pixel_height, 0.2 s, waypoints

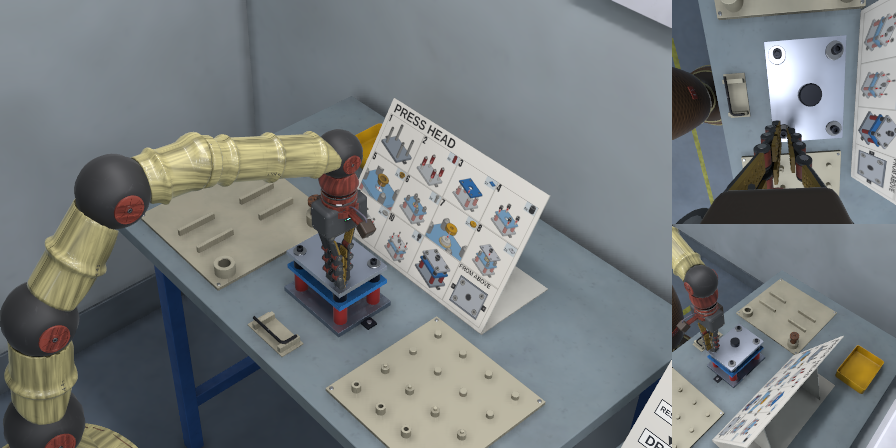R -8 1342 1420, 0 100 0, 79 0 62, 9. Base. Camera 1470, -1 65 76, 100 1 0

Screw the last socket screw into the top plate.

R339273127500558500498 B500500500
